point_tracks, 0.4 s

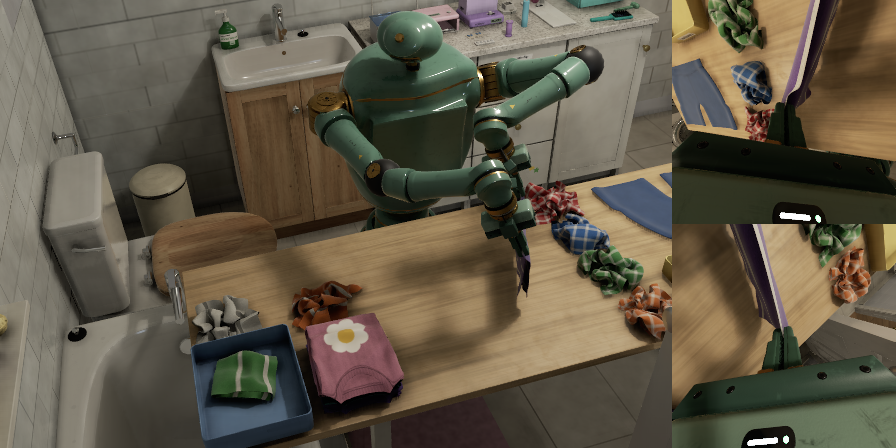R 428 60 1590, 47 74 49, 87 -28 -41, 3. L 466 -82 1763, 47 73 49, -87 28 40, 3. Base. Camera 1243, -7 -78 -62
0: (503.4, 210.0, 1.531)
1: (516.7, 250.3, 1.595)
2: (526.4, 247.7, 1.586)
10: (501.8, 153.7, 1.704)
11: (513.8, 192.1, 1.768)
12: (522.5, 189.4, 1.759)
base: (0.000, 0.000, 0.000)

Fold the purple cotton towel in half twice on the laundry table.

0: (503.3, 210.2, 1.531)
1: (516.1, 250.6, 1.595)
2: (526.7, 247.8, 1.585)
10: (501.6, 154.0, 1.705)
11: (513.1, 192.3, 1.769)
12: (522.6, 189.4, 1.759)
